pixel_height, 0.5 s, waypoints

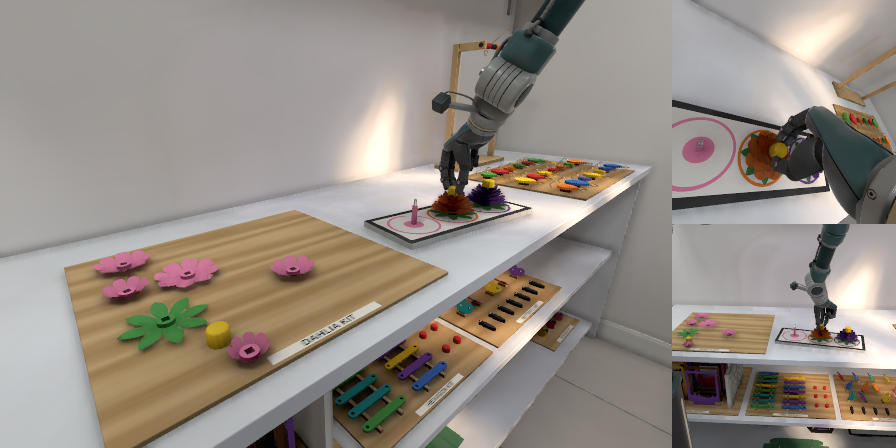R 249 183 720, 0 100 0, -16 0 99, 23, tips 15 27 124, 23 65 125, 6 65 125, -10 40 66, -22 39 59. Base. Camera 261, -1 35 94, 100 2 0

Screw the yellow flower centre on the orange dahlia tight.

R454184078500500500481t501516496i499492498m499492498r500500497l501501497 B500500500
